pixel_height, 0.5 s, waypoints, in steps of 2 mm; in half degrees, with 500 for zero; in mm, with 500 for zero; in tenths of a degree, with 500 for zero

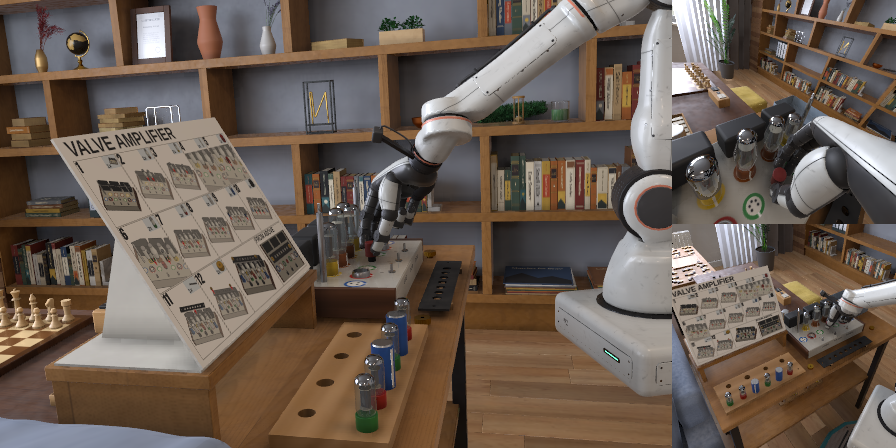R 56 303 1291, -34 94 -8, -22 0 98, 21, tips 21 44 176, 34 86 178, 9 86 178, -14 57 94, -30 56 85. Base. Camera 1178, -1 20 98, 100 6 0

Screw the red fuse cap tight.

R373242437501537499485t501512497i499491498m500491498r500500498l500500498 B500500500
